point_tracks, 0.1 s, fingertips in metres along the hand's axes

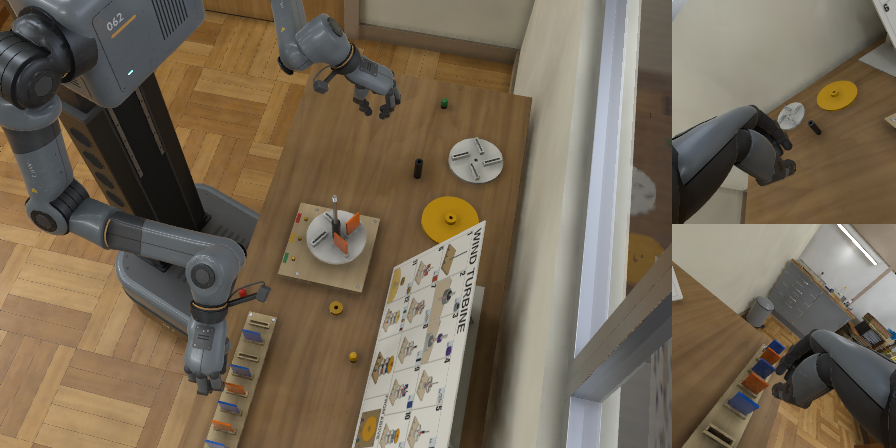R -214 277 1275, 0 59 81, -20 79 -58, 12, tips 17 32 124, 25 61 125, 6 61 124, -13 40 67. L 85 -242 1494, 5 49 87, -99 -6 9, 14, tips 17 -32 123, 25 -62 124, 6 -63 124, -13 -40 67. Base. Camera 1337, -2 -49 -87
0: (208.3, 345.2, 1.178)
1: (220.2, 366.9, 1.284)
2: (215.0, 383.0, 1.266)
3 thumb: (0.017, 0.032, 0.124)
4 index: (0.025, 0.061, 0.125)
5 middle: (0.006, 0.061, 0.124)
6 ring: (-0.013, 0.040, 0.067)
10: (374.6, 71.2, 1.390)
11: (366.7, 109.2, 1.496)
12: (382.7, 109.9, 1.493)
13 thumb: (0.017, -0.032, 0.123)
14 index: (0.025, -0.062, 0.124)
15 middle: (0.006, -0.063, 0.124)
16 ring: (-0.013, -0.040, 0.067)
base: (0.000, 0.000, 0.000)

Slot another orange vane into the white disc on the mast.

0: (216.1, 349.5, 1.190)
1: (226.6, 371.1, 1.296)
2: (221.6, 386.9, 1.277)
4 index: (0.024, 0.060, 0.125)
5 middle: (0.006, 0.060, 0.124)
10: (374.7, 71.3, 1.390)
11: (366.8, 109.3, 1.496)
12: (383.0, 109.9, 1.493)
13 thumb: (0.017, -0.031, 0.124)
14 index: (0.025, -0.062, 0.125)
